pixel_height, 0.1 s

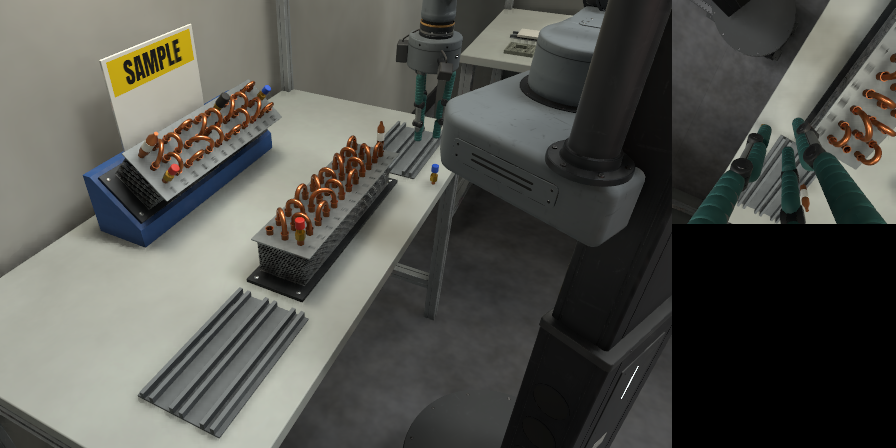R 186 511 1019, -1 100 -1, -67 -1 -74, 33. Base. Camera 678, 0 60 80, 100 0 0

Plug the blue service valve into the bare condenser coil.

R434136136501500499500 B500500500
